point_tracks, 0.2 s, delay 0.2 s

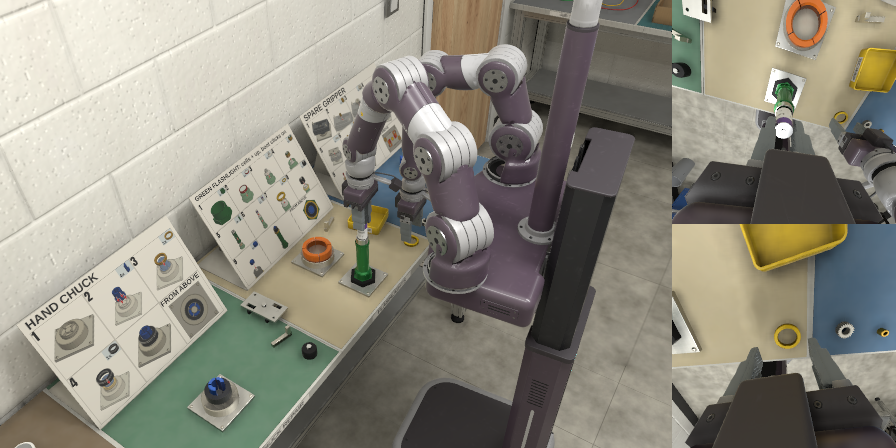R 217 16 1777, 6 76 64, 48 -59 65, 67. L 66 -7 1573, 6 77 64, 48 -58 66, 25. Base. Camera 1221, -5 -76 -64
0: (411.3, 195.5, 1.700)
1: (404.4, 237.8, 1.748)
2: (416.5, 219.9, 1.805)
10: (359.7, 182.2, 1.496)
11: (365.1, 215.3, 1.587)
12: (357.1, 225.5, 1.558)
base: (0.000, 0.000, 0.000)

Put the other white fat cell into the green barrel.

0: (411.3, 195.6, 1.700)
1: (404.4, 237.8, 1.748)
2: (416.6, 219.9, 1.805)
10: (359.7, 184.4, 1.499)
11: (364.3, 218.1, 1.589)
12: (357.8, 226.5, 1.564)
